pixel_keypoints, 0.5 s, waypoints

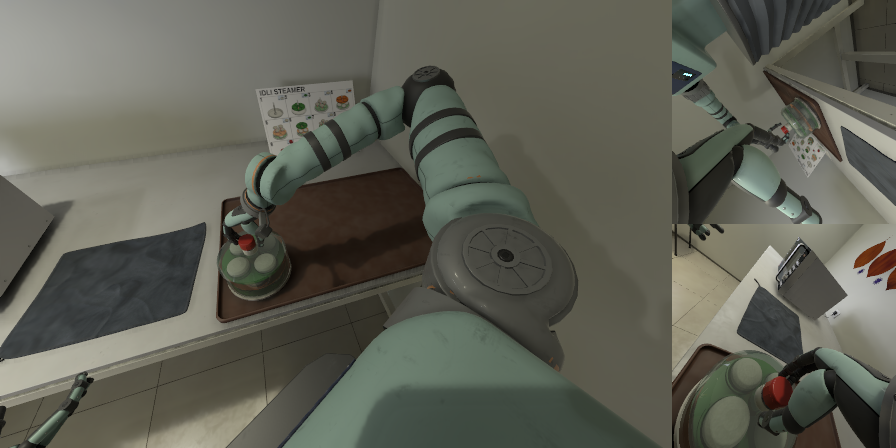R -203 40 518, 1 68 73, -98 -12 13, 45, tips 13 10 104, 18 69 106, 3 68 105. L -422 250 321, -35 -53 78, -94 26 -24, 81, tips 13 10 103, 18 -89 104, 3 -90 105. Base. Head -44 47. Camera 1548, 0 -68 -73

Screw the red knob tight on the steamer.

R393464501422513534399533468t499502500i500498500m500498500 L135904501t500500500i500500500m500500500 B500500500
